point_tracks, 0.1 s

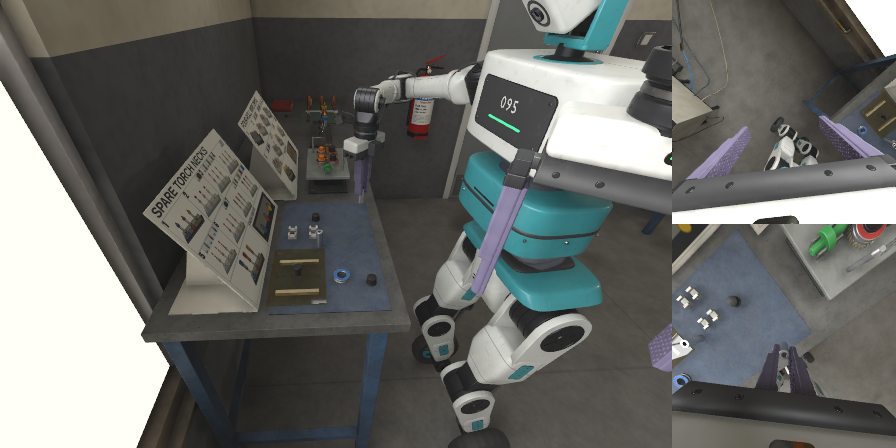R 78 -106 921, -1 81 59, 68 -42 60, 17. L 204 77 269, -1 81 59, -84 -33 44, 128. Base. Camera 542, 1 -81 -59
0: (363.1, 150.9, 0.850)
1: (356.6, 190.4, 0.910)
2: (364.2, 186.1, 0.932)
10: (645.5, 192.0, 0.199)
11: (476.8, 275.5, 0.302)
12: (673.6, 351.8, 0.237)
base: (0.000, 0.000, 0.000)

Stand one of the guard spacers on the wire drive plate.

0: (363.8, 136.5, 0.828)
1: (358.2, 177.9, 0.888)
2: (364.2, 174.0, 0.909)
10: (645.4, 191.9, 0.199)
11: (476.9, 275.4, 0.302)
12: (673.6, 351.8, 0.237)
